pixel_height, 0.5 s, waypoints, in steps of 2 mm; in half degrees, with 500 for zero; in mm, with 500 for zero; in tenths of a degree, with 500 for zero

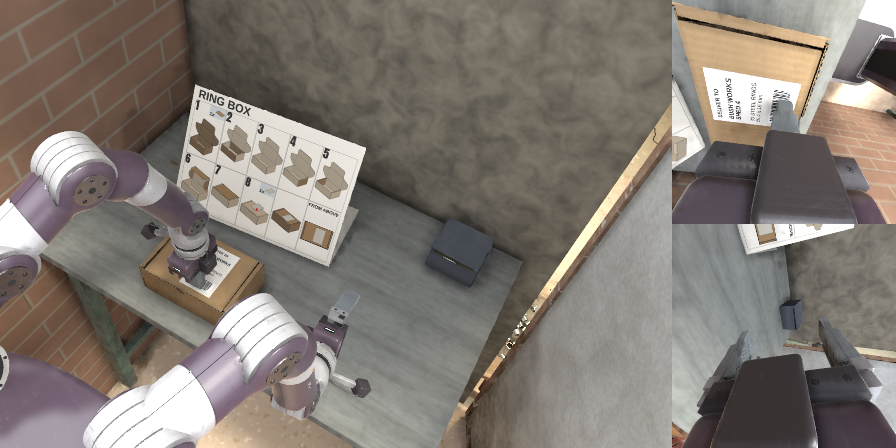R 101 1003 543, 38 42 82, 18 -91 38, 94. L -194 1100 670, 0 100 0, -48 0 -88, 0. Base. Camera 2056, 7 79 60, 100 -9 0

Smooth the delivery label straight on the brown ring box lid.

R342318526 L197281476 B500500500
